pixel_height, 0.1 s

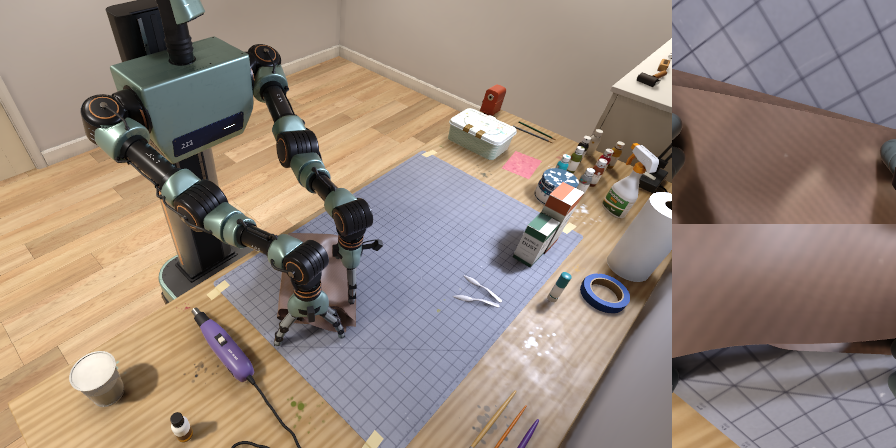R -27 901 554, 3 99 -10, 98 -1 22, 126, tips 0 -75 145, 12 73 147, -12 74 146. L 62 894 728, 0 100 10, 16 9 -98, 123, tips 0 70 146, 12 -70 146, -12 -70 146. Camera 916, 3 70 72, 100 -4 0

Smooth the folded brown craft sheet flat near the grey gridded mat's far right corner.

R309333011500499502500t500501500i500499501m500500500 L345276014504500501501t500501500i500500500m500499500
